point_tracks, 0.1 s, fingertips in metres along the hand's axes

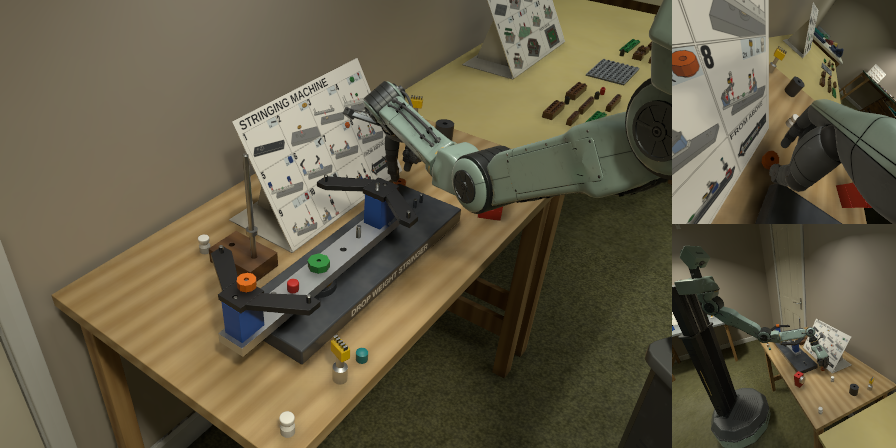R 157 -129 1597, 0 81 59, 60 -47 65, 19, tips 20 30 148, 20 83 149, 8 53 89, -13 48 79. Base. Camera 895, 1 -81 -59
0: (403.9, 124.3, 1.526)
1: (396.4, 172.5, 1.585)
2: (405.0, 165.7, 1.610)
3 thumb: (0.020, 0.030, 0.148)
4 index: (0.020, 0.083, 0.149)
5 middle: (0.008, 0.053, 0.089)
6 ring: (-0.013, 0.048, 0.079)
base: (0.000, 0.000, 0.000)

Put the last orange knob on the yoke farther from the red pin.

0: (402.8, 128.2, 1.534)
1: (394.5, 176.5, 1.591)
2: (403.9, 168.9, 1.619)
3 thumb: (0.019, 0.026, 0.149)
4 index: (0.019, 0.086, 0.150)
5 middle: (0.007, 0.053, 0.089)
6 ring: (-0.013, 0.048, 0.080)
base: (0.000, 0.000, -0.001)
